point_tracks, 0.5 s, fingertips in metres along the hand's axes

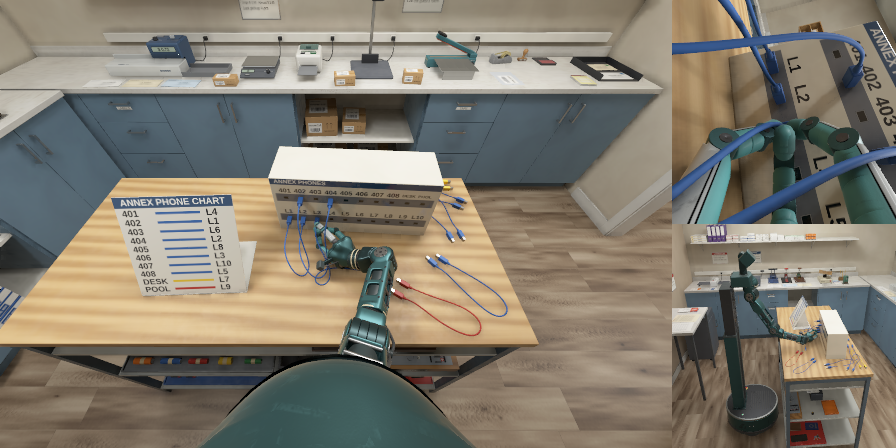R -54 11 850, -64 -63 44, 55 -77 -31, 4, tips 0 -9 152, 9 5 152, 9 -5 134. Base. Head 0 50. Camera 720, 0 -64 -77
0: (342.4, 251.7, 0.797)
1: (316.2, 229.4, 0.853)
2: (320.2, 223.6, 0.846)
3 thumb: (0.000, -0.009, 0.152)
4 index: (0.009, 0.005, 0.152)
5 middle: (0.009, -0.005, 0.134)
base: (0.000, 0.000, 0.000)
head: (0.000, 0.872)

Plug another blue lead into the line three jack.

0: (342.5, 248.9, 0.803)
1: (317.0, 226.4, 0.859)
2: (320.2, 221.7, 0.853)
3 thumb: (0.000, 0.002, 0.146)
4 index: (-0.004, -0.002, 0.143)
5 middle: (0.010, -0.006, 0.133)
base: (0.000, 0.000, -0.001)
